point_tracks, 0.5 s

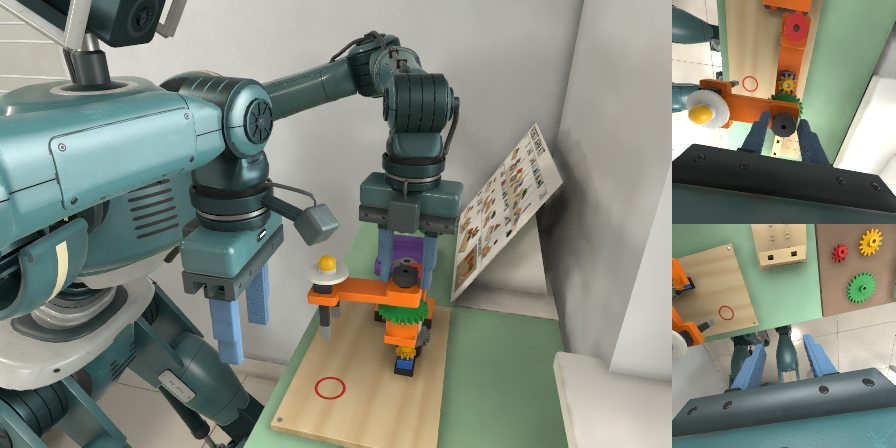R -89 104 473, 0 91 42, -26 40 -88, 52. L 87 62 600, 0 91 42, 94 15 -32, 39. Base. Camera 1253, 0 -91 -42
0: (233.7, 217.0, 0.422)
1: (258.9, 308.5, 0.504)
2: (227.5, 353.0, 0.441)
10: (411.0, 181.6, 0.549)
11: (428.8, 277.1, 0.590)
12: (381.9, 268.6, 0.609)
base: (0.000, 0.000, 0.000)

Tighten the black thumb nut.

0: (233.8, 216.7, 0.422)
1: (259.1, 308.2, 0.504)
2: (227.7, 352.7, 0.441)
10: (411.2, 181.5, 0.549)
11: (421.9, 275.5, 0.594)
12: (388.3, 269.7, 0.606)
